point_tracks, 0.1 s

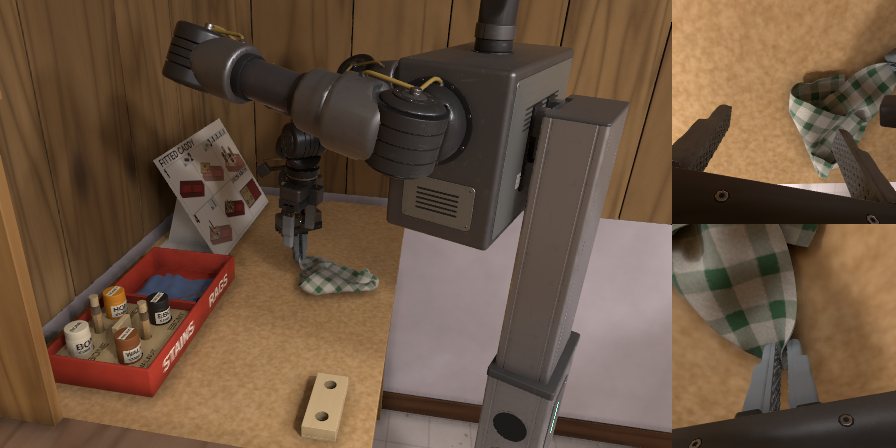R -95 79 1410, -1 90 43, -87 20 -44, 8. L -79 17 1177, -8 89 44, 40 -38 83, 90. Base. Camera 683, 3 -91 -42
0: (297.5, 211.5, 1.358)
1: (303.2, 252.4, 1.416)
2: (293.4, 254.8, 1.404)
10: (301.0, 179.3, 1.124)
11: (309.5, 221.2, 1.223)
12: (286.1, 241.1, 1.131)
base: (0.000, 0.000, 0.000)

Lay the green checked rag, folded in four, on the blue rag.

0: (298.1, 212.2, 1.359)
1: (303.8, 253.0, 1.417)
2: (294.2, 255.5, 1.405)
10: (300.8, 179.3, 1.124)
11: (309.4, 221.2, 1.223)
12: (286.0, 241.1, 1.131)
